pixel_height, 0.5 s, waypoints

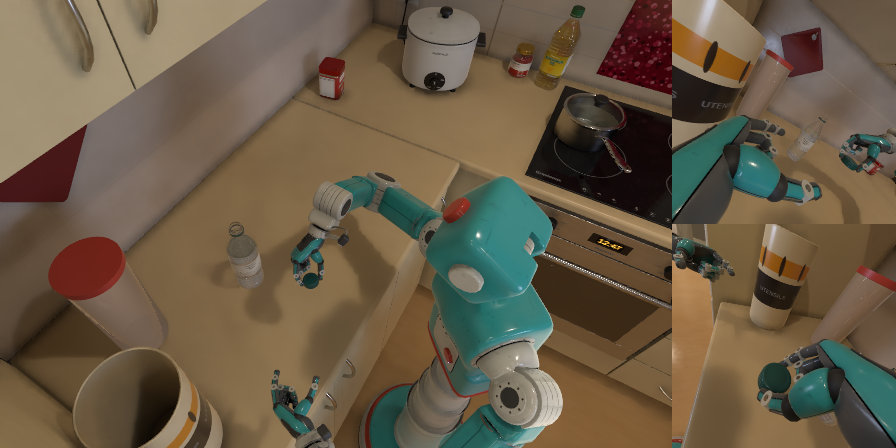R -49 741 433, 19 87 -46, -93 1 -36, 16, tips 11 13 82, 9 49 83, 4 29 41, -7 27 38, -14 27 34. L -65 726 236, 16 4 99, 99 -2 -16, 39, tips 10 2 82, 10 -64 83, 4 -29 49, -7 -26 43, -14 -26 39. Camera 933, 0 79 61, 100 0 0

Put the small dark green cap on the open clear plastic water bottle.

R285299262499465501486t500514497i502486496m500501500r500501499l500499500 L271352262503517501500t500499500i500500500m500500500r500500501l500500500
